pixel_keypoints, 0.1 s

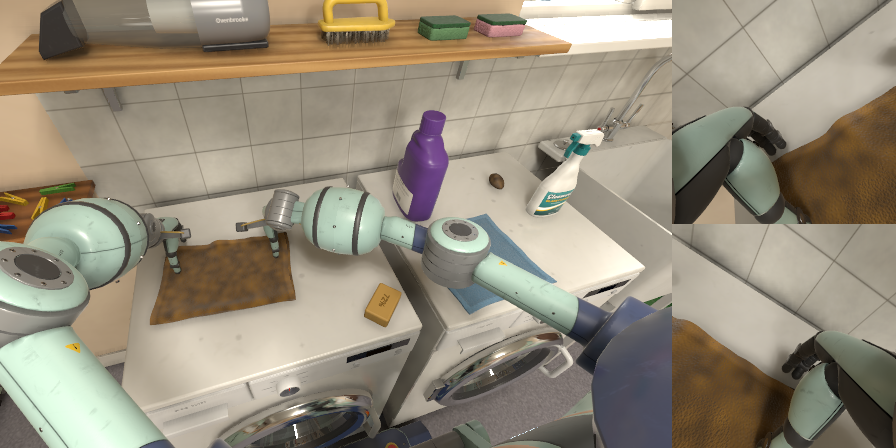R -159 36 833, -9 70 71, -25 -71 66, 81, tips 15 -1 124, 21 95 126, 4 95 125, -13 94 122. L -377 69 785, -4 70 71, 24 70 -68, 81, tips 15 1 125, 21 -95 126, 4 -95 125, -13 -94 122. Camera 652, 4 -71 -71

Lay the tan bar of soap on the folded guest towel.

R434468500439540503435500497t500500500i500500500m500500500r500500500 L326488500t500500500i500501500m500500500r500499500
